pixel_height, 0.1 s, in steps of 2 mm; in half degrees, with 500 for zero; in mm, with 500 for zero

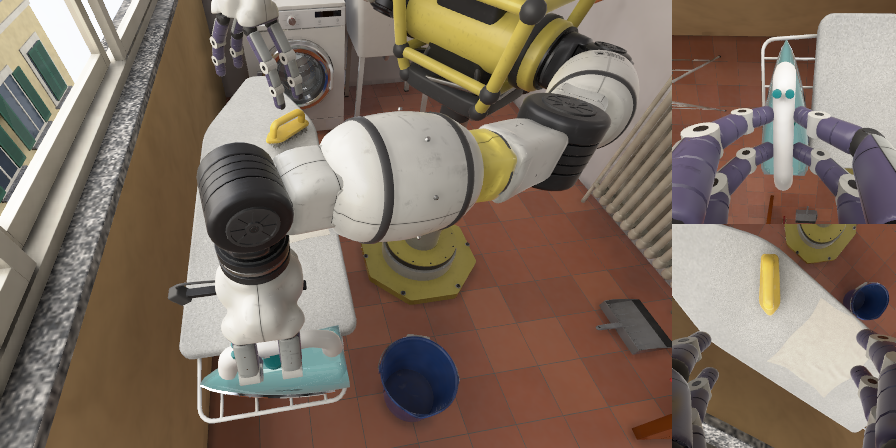R -204 488 898, 0 100 0, 74 0 -67, 202, tips 29 -117 235, 29 116 235, -29 116 235, -29 -116 235. L -108 606 247, -4 100 -4, -17 4 99, 24, tips 29 24 235, 29 -25 235, -29 -25 234, -29 24 234. Camera 1632, 0 76 64, 100 0 0

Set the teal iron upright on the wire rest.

R256077573500500500500 L271344511498500501485t500486494i500519492m500519493r500482492
